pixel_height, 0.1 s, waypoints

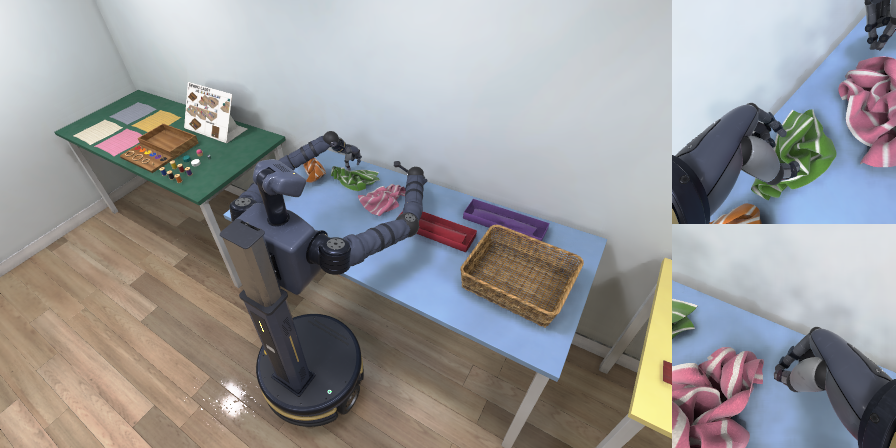R 231 1279 1571, -28 94 21, 59 -1 81, 0, tips 16 42 125, 18 52 126, 6 45 63, -10 43 56, -22 42 51. L -35 1198 1683, 0 100 0, -77 0 -63, 27, tips 15 -18 125, 15 -76 125, 6 -43 74, -10 -40 66, -22 -39 59. Base. Camera 1336, -7 69 72, 99 10 0

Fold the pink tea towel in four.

R408186058501491494501t499497499i499503499m500498505r500500503l501499502 L352164138500500500499t500500500i500500500m500500500r500500499l500500500 B500500500
